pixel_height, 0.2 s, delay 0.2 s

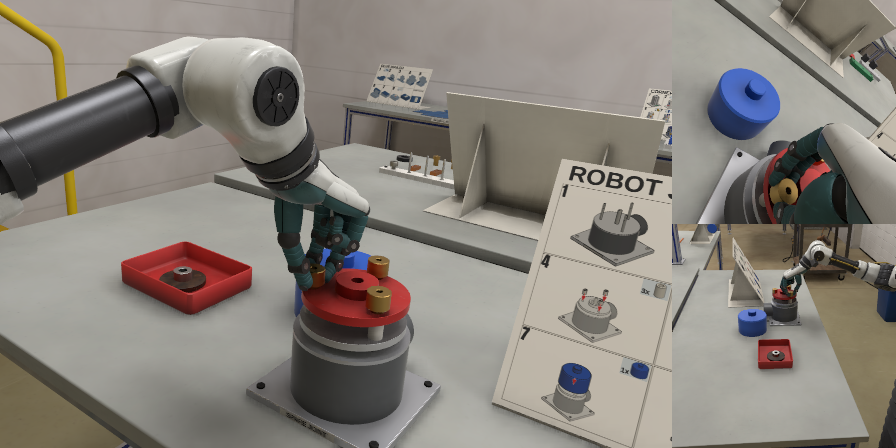R -11 240 523, 0 100 1, 63 -1 77, 12, tips 7 33 123, 24 56 123, 6 64 125, -10 43 56, -22 42 51. Base. Camera 387, 3 33 94, 100 -8 0

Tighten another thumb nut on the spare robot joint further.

R309271148500505500488t522538481i497488495m499477489r500500501l500500500 B500500500
